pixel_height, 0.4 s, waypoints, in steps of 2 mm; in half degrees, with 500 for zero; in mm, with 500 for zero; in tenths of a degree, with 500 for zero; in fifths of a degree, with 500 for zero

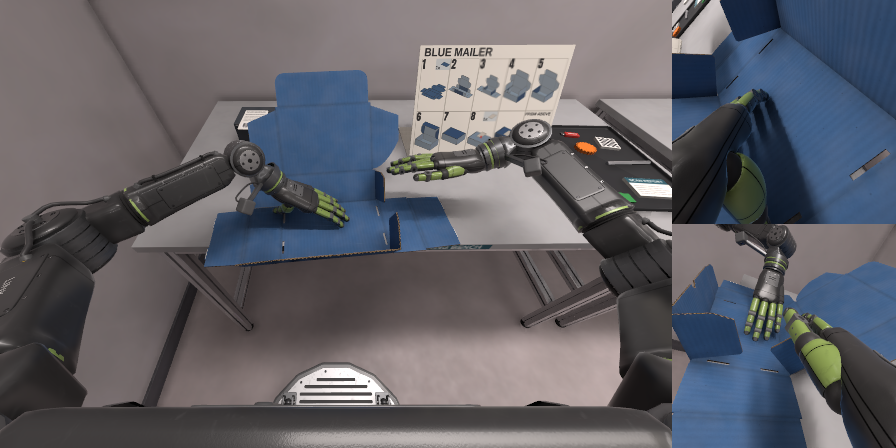R 209 419 410, -41 89 -19, -90 -36 26, 28, tips 55 104 74, 27 144 97, 4 150 106, -18 145 97, -40 123 85. L -82 497 384, -3 100 3, -100 -4 1, 96, tips -19 27 106, 27 -141 99, 6 -155 100, -17 -145 97, -39 -125 84. Base. Head 0 52. Camera 1309, 0 79 62, 100 0 0

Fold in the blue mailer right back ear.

R402195445491503509499i500500500m501503496r500500501l500500500 L303228400497500503500t503495505i498502502m501511512r500500500l500500500 B500500500 E503499
